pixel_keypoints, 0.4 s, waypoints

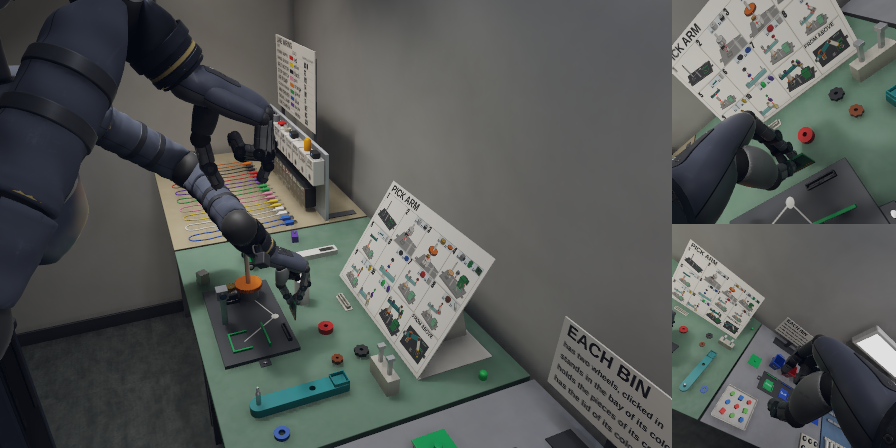R -113 -57 603, -1 88 47, 93 -16 33, 23, tips 14 21 124, 15 74 125, 6 43 74, -10 40 66, -21 39 59. L -96 167 1158, 0 89 46, -92 18 -34, 0, tips 15 -38 124, 24 -51 126, 7 -52 125, -10 -42 56, -22 -42 51. Base. Camera 788, 1 -88 -47

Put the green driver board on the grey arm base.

R395270500384430499423422501t500500500i500500500m500500499r500500500l500500500 L447563501445631501453628501t502486495i498507497m499505497r500500501l501500501 B500500500
